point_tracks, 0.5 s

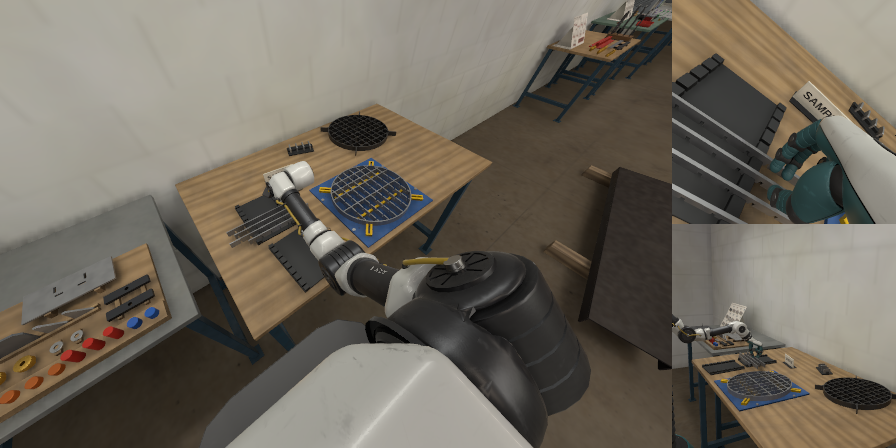R -183 -84 859, -1 60 80, -60 -64 48, 11, tips 15 34 124, 24 60 126, 7 60 125, -10 40 66, -21 39 59. Base. Head -38 52. Camera 699, 0 -61 -79
0: (281.7, 177.1, 0.764)
1: (289.4, 203.5, 0.852)
2: (285.4, 198.6, 0.867)
3: (0.015, 0.034, 0.124)
4: (0.024, 0.060, 0.126)
5: (0.007, 0.060, 0.125)
6: (-0.010, 0.040, 0.066)
7: (-0.021, 0.039, 0.059)
base: (0.000, 0.000, 0.000)
head: (-0.664, 0.908)

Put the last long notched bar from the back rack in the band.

0: (253.8, 183.5, 0.756)
1: (264.7, 209.7, 0.843)
2: (261.0, 204.7, 0.858)
